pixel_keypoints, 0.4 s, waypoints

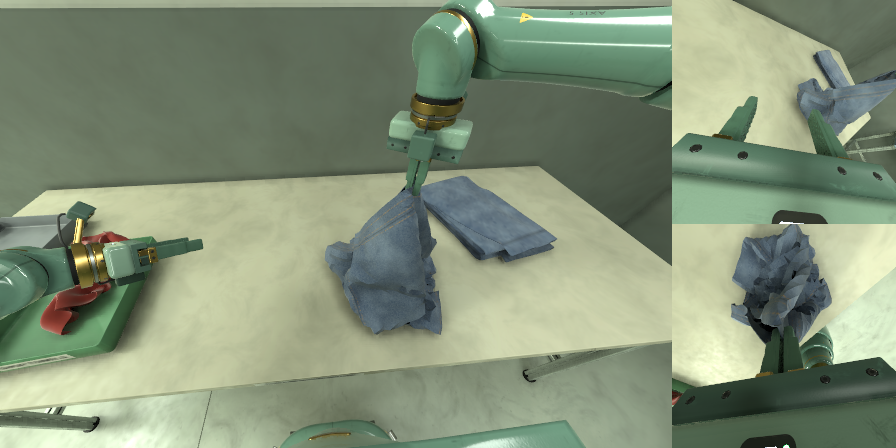R 144 -69 417, 2 70 71, 88 33 -35, 2. L -299 41 454, 63 -16 76, 77 0 -64, 66. Base. Head -6 46. Camera 1378, 0 -70 -72

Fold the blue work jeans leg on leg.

R592312388564418435580423437 L277559529365538512352524512 B500500500 E500500
